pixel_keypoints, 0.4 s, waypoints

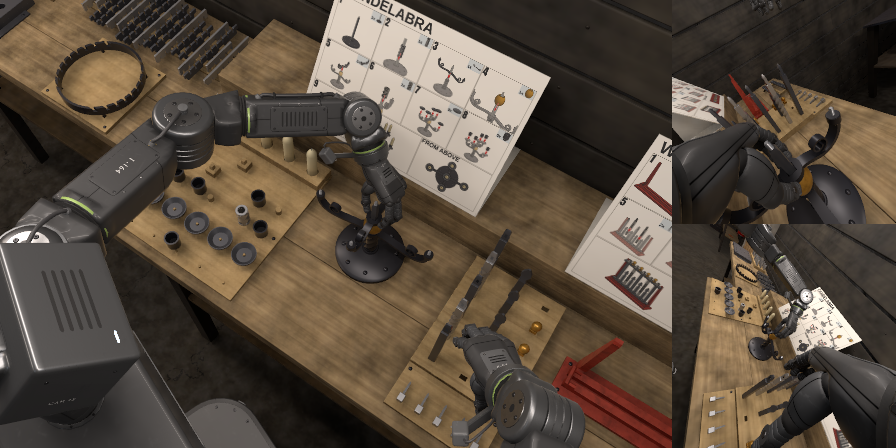R 184 206 871, -1 46 89, -18 -87 45, 81, tips 13 -10 103, 18 89 104, 3 89 105, -11 90 102, -24 88 86. L 73 -17 1187, -15 60 78, -73 -61 32, 26, tips 12 -20 104, 19 -60 106, 4 -58 105, -9 -36 47, -18 -35 43. Base. Camera 1190, 1 -46 -89

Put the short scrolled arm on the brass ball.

R652685500 L554376481529433484556454485t500507500i500493500m501493500r500501504l500501503 B500500500
